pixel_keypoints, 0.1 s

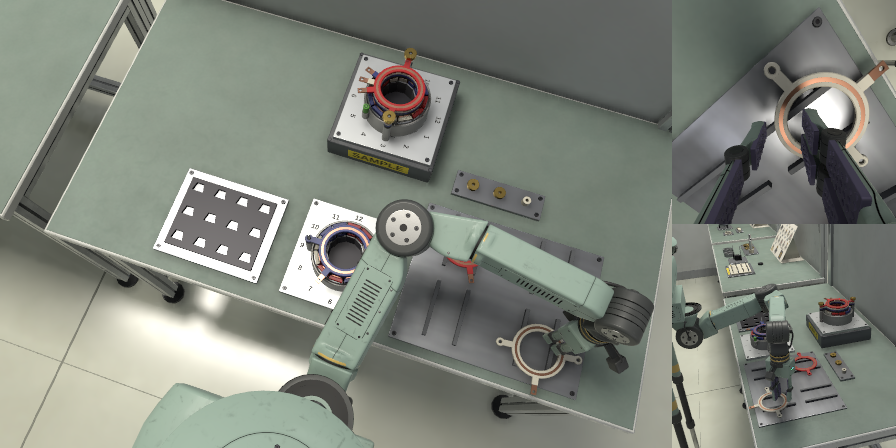R 445 220 1115, 0 32 95, -85 49 -16, 34. Base. Camera 1193, 0 -31 -95

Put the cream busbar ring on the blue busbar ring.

R747654517 B500500500
